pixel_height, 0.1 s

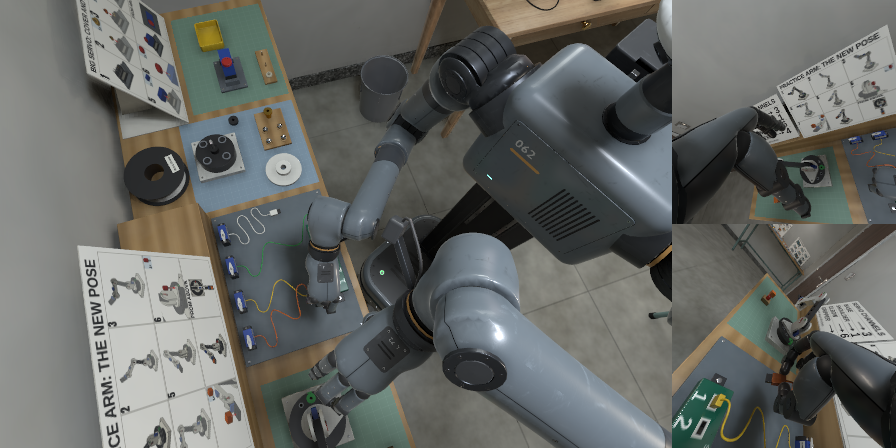R 10 878 131, -22 97 -13, 13 -10 -99, 3, tips 17 31 107, 25 57 109, 6 45 63, -14 43 56. L 53 532 8, 0 100 0, 75 0 66, 96, tips 17 13 122, 29 -106 123, 6 -107 125, -18 -107 121. Camera 993, 5 94 33, 100 -5 0

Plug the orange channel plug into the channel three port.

R317284123493500517497t503516493i499484491m500500500r500499500 L354349462500500500500
